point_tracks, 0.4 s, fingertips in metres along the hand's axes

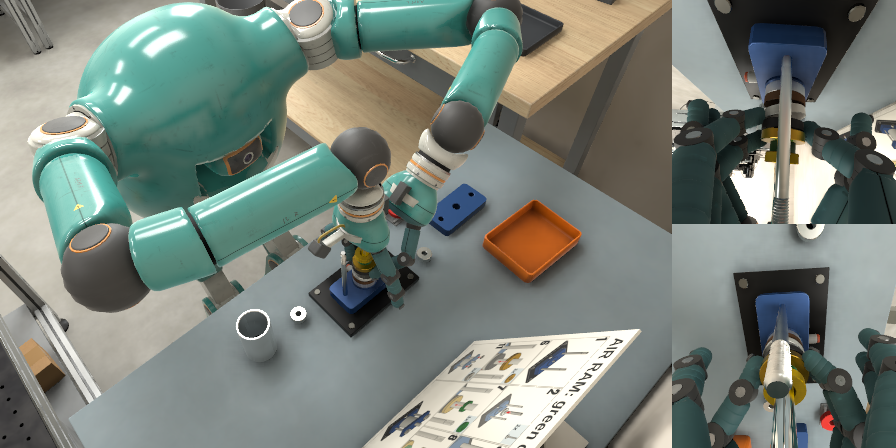R 39 66 812, 5 61 79, -66 -57 48, 126, tips 0 -75 145, 12 74 146, -12 74 146. L 46 56 807, -53 81 24, 67 57 -48, 28, tips 0 23 145, 12 -23 147, -12 -22 147. Base. Camera 749, -4 -61 -79
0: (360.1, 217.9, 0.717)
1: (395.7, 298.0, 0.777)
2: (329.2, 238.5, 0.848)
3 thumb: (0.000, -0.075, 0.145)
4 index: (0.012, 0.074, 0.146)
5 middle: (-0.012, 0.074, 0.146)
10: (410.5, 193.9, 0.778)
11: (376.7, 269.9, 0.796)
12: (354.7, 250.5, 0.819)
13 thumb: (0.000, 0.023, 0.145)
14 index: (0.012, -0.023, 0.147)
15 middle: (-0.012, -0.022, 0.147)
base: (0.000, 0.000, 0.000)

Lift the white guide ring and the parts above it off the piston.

0: (360.4, 213.9, 0.711)
1: (395.7, 295.2, 0.771)
2: (328.7, 235.3, 0.841)
10: (410.7, 196.7, 0.783)
11: (373.6, 268.9, 0.805)
12: (358.8, 256.0, 0.820)
13 thumb: (0.000, -0.003, 0.134)
14 index: (0.012, -0.001, 0.139)
15 middle: (-0.012, -0.001, 0.139)
base: (0.000, 0.000, -0.001)
